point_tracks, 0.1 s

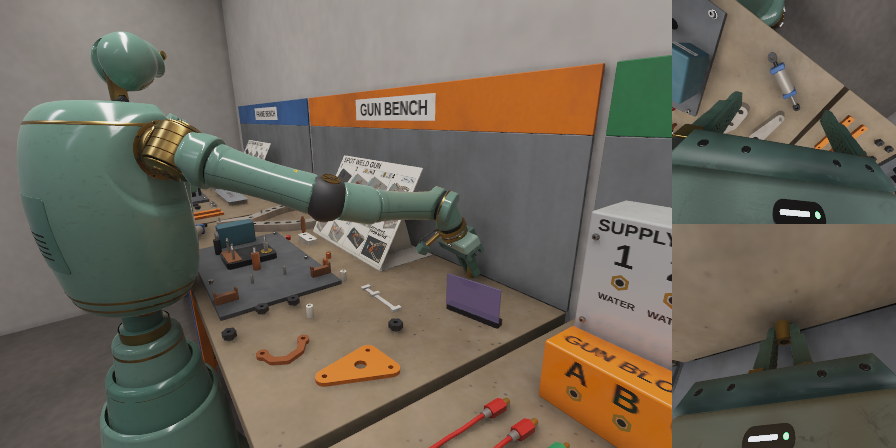R 345 116 941, 49 76 43, -36 -27 89, 18. L -542 -132 1326, 6 95 30, -75 -16 64, 110. Base. Camera 1287, -6 -95 -30
0: (453.8, 233.3, 0.889)
1: (475.7, 271.5, 0.924)
2: (465.4, 265.9, 0.957)
10: (177.7, 152.5, 1.290)
11: (175.4, 184.5, 1.368)
12: (193.2, 187.9, 1.285)
base: (0.000, 0.000, 0.000)

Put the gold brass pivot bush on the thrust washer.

0: (450.3, 226.6, 0.885)
1: (469.9, 263.9, 0.927)
2: (464.5, 261.1, 0.945)
10: (177.8, 152.5, 1.290)
11: (175.5, 184.5, 1.368)
12: (193.2, 187.9, 1.285)
